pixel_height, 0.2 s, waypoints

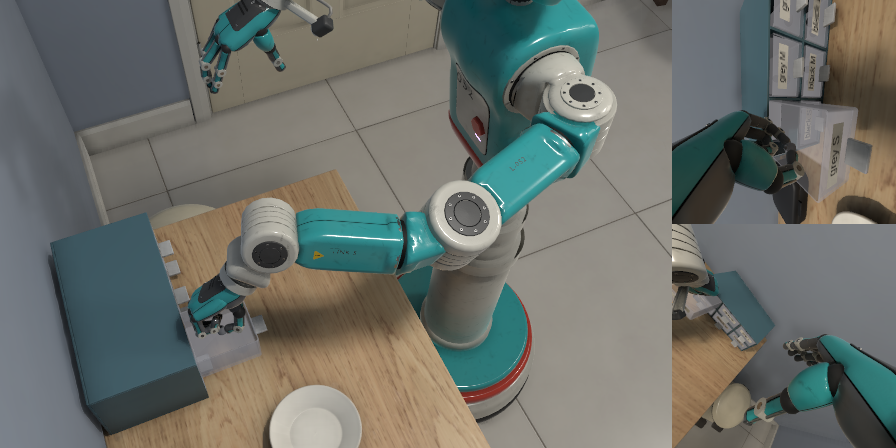R -96 545 577, 0 100 0, -92 0 -40, 63, tips 10 -8 81, 14 69 82, 3 70 83, -8 70 80, -19 69 68. L -132 750 366, 9 93 -37, 99 -11 -3, 2, tips 11 -21 72, 12 -38 73, 4 -28 48, -7 -27 43, -14 -26 39. Camera 842, 0 82 57, 100 0 0

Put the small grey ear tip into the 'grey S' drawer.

R246074297 L220335086500500500498t500499499i500501500m500500499r500500500l500500500
